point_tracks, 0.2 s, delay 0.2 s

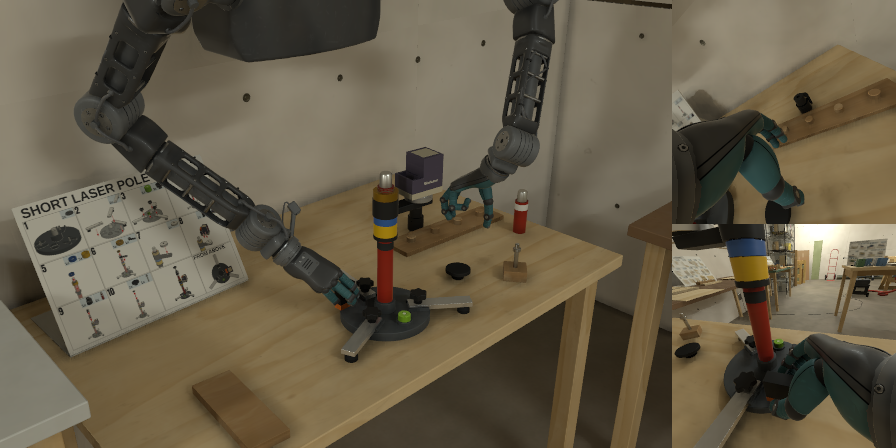R 15 139 1478, 46 57 68, 65 31 -70, 38, tips 15 20 124, 23 73 125, 6 74 125, -10 40 66. L 302 -14 1651, 2 91 42, 80 24 -55, 74, tips 15 -2 125, 24 -92 126, 6 -92 125, -10 -40 66. Base. Camera 805, -2 -91 -42
0: (314.2, 259.9, 1.396)
1: (333.3, 286.1, 1.498)
2: (351.9, 296.7, 1.458)
3: (0.015, 0.020, 0.124)
4: (0.023, 0.073, 0.125)
5: (0.006, 0.074, 0.125)
6: (-0.010, 0.040, 0.066)
10: (470.7, 167.4, 1.600)
11: (486.6, 221.7, 1.625)
12: (449.2, 212.1, 1.677)
13: (0.015, -0.002, 0.125)
14: (0.024, -0.092, 0.126)
15: (0.006, -0.092, 0.125)
16: (-0.010, -0.040, 0.066)
base: (0.000, 0.000, 0.000)

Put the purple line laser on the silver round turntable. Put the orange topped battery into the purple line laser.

0: (314.2, 259.9, 1.396)
1: (334.9, 287.1, 1.494)
2: (350.1, 295.7, 1.462)
3: (0.015, 0.024, 0.124)
4: (0.023, 0.066, 0.125)
5: (0.006, 0.067, 0.125)
6: (-0.010, 0.040, 0.067)
13: (0.015, -0.003, 0.125)
14: (0.024, -0.093, 0.126)
16: (-0.010, -0.041, 0.066)
